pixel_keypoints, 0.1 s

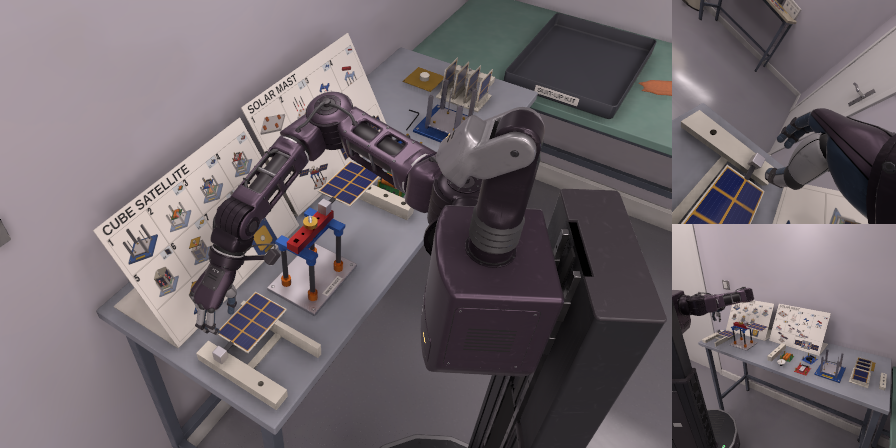R -213 177 1169, 2 69 72, -56 61 -57, 36, tips 13 15 104, 20 64 105, 5 64 105, -8 34 55, -18 33 50. Base. Camera 1099, 0 -70 -71

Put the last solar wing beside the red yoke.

R371609517390653514372681516t500500500r500500499l500500500 B500500500
